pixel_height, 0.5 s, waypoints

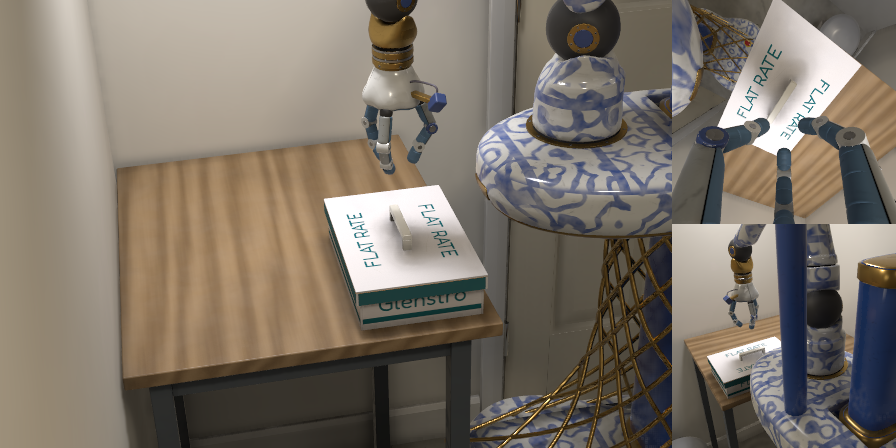R 54 749 1511, 0 100 0, -98 0 -20, 38, tips 0 -27 146, 24 14 147, -23 13 146. Base. Camera 959, -2 50 87, 100 5 0

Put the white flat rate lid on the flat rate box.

done
